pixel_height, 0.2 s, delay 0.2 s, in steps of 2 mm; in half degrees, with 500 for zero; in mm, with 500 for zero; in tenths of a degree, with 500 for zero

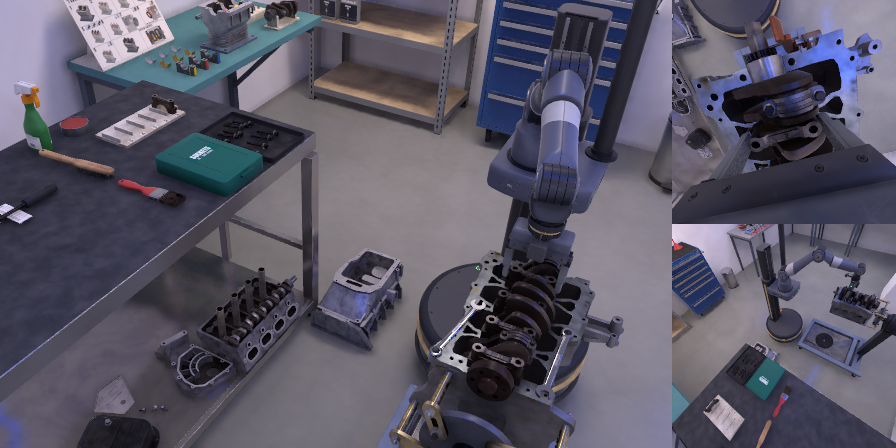R 409 870 1003, 0 100 1, 89 0 -46, 95. Base. Camera 1864, 1 60 80, 100 -2 0

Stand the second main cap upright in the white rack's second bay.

R532270505500500500490 B500500500
